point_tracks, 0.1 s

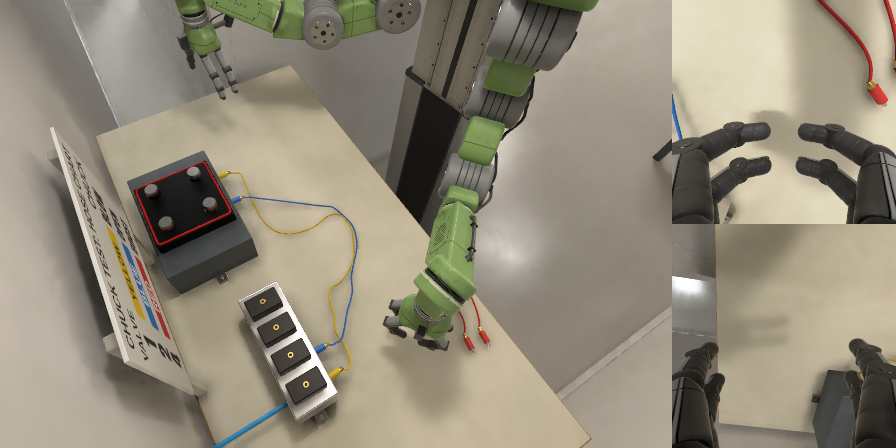R -321 -385 1043, -1 51 86, 65 66 -38, 126, tips 18 -74 147, 18 74 147, -18 74 147, -18 -74 147. L 162 223 833, -2 51 86, 92 34 -18, 23, tips 18 19 131, 18 -20 130, -18 -19 130, -18 20 131. Base. Camera 895, 1 -51 -86
0: (198.8, 32.8, 0.939)
1: (197.1, 60.8, 1.070)
2: (227.1, 90.1, 1.015)
3: (0.018, -0.074, 0.147)
4: (0.018, 0.074, 0.147)
5: (-0.018, 0.074, 0.147)
6: (-0.018, -0.074, 0.147)
10: (425.4, 311.7, 0.730)
11: (422.9, 334.4, 0.829)
12: (403.0, 326.3, 0.837)
13: (0.018, 0.019, 0.131)
14: (0.018, -0.020, 0.130)
15: (-0.018, -0.019, 0.130)
16: (-0.018, 0.020, 0.131)
base: (0.000, 0.000, 0.000)

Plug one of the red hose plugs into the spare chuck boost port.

0: (198.9, 32.9, 0.939)
1: (197.1, 60.8, 1.070)
2: (227.1, 90.1, 1.015)
10: (441.1, 312.9, 0.734)
11: (437.6, 333.6, 0.835)
12: (416.9, 328.6, 0.839)
15: (-0.018, -0.020, 0.130)
16: (-0.018, 0.020, 0.130)
